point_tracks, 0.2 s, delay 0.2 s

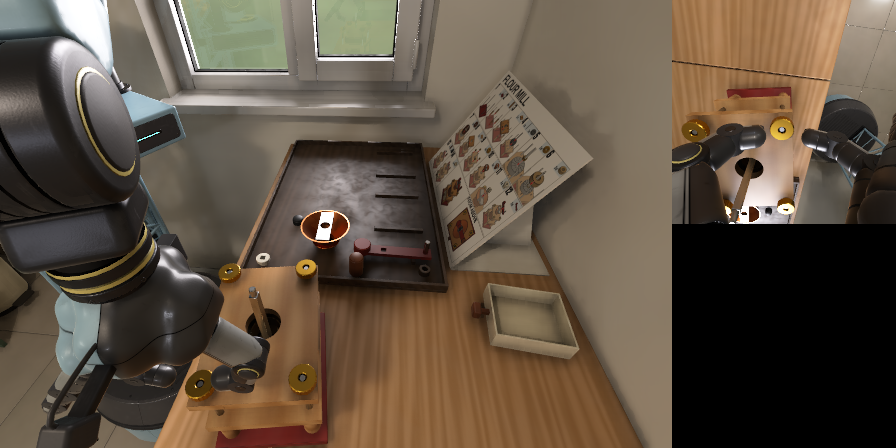R -149 165 341, 3 75 66, -100 -1 5, 39, tips 0 -32 158, 30 125 157, 0 30 160, -30 125 157. Camera 1364, -3 -75 -66
0: (148.2, 314.6, 0.262)
1: (222.1, 380.0, 0.339)
2: (167.4, 378.2, 0.343)
3: (0.000, -0.032, 0.158)
4: (0.030, 0.125, 0.157)
5: (0.000, 0.030, 0.160)
6: (-0.030, 0.125, 0.157)

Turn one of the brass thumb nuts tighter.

0: (122.9, 270.2, 0.269)
1: (201.7, 339.7, 0.350)
2: (145.5, 346.5, 0.346)
3: (0.000, -0.032, 0.157)
4: (0.030, 0.124, 0.157)
6: (-0.030, 0.124, 0.157)
